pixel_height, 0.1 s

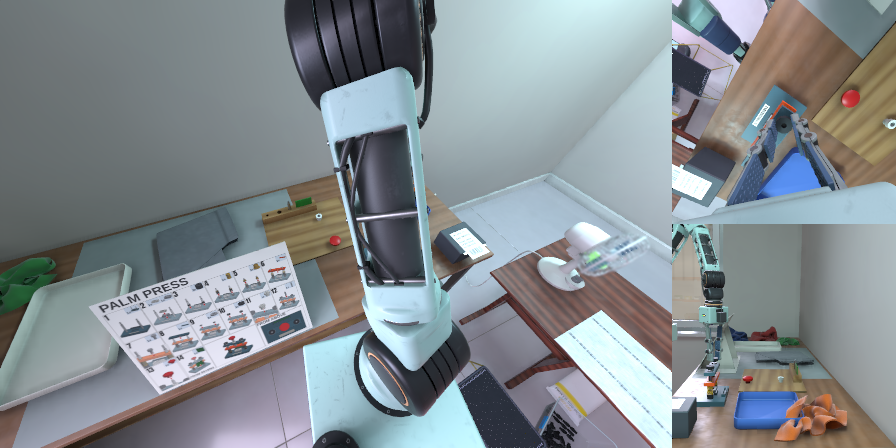R 150 584 423, 0 100 0, -96 0 29, 26. Base. Camera 736, 0 78 63, 100 0 0

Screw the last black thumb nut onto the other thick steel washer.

R382235152500500500515
